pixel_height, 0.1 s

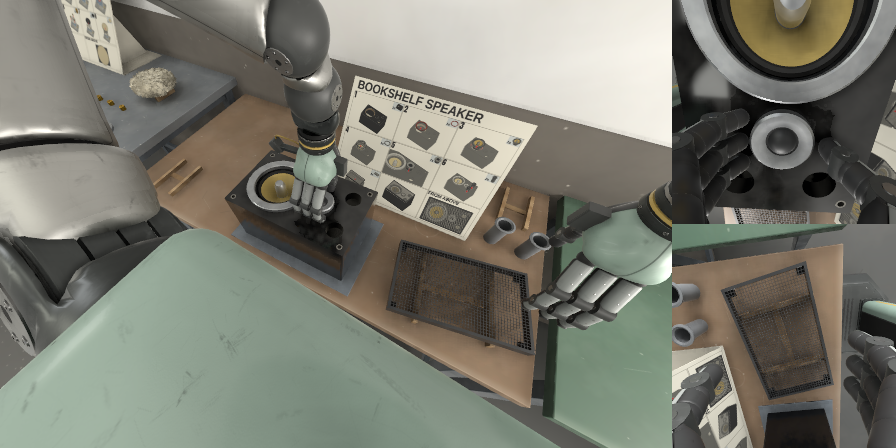R 325 345 127, 0 100 0, -51 0 -86, 111, tips 0 -65 145, 23 64 147, 0 64 147, -23 63 147. L -31 416 321, 0 100 0, 48 0 88, 63, tips 0 40 145, 23 -39 146, 0 -40 147, -23 -39 147. Base. Camera 588, 0 85 52, 100 0 0

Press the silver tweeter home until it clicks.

R554272243500500500499t500500500i500500500m500500500r500501500 L321197176500500500499t500500500i500499500m500501500r500500500 B500500500
